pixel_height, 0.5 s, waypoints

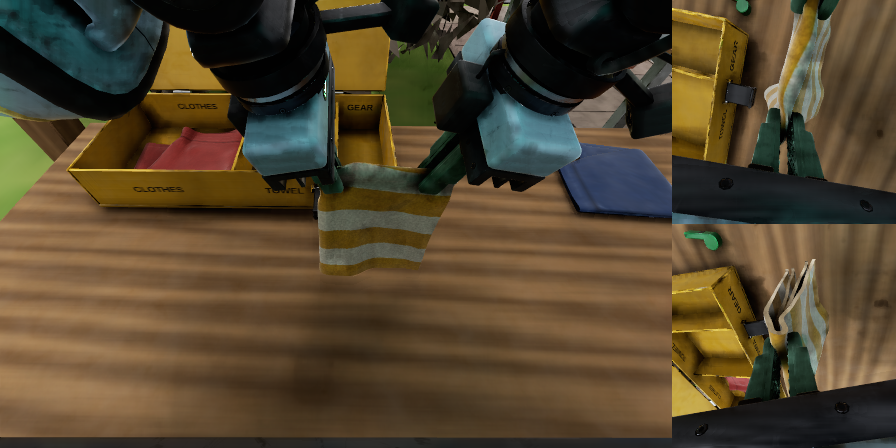R 97 206 224, -24 94 26, 0 26 -97, 9. L -5 206 224, 24 94 25, 0 26 -97, 8. Base. Head 0 52. Camera 443, 0 79 62, 100 0 0

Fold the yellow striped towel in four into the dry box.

R380114275515500500496 L279113276515500500496
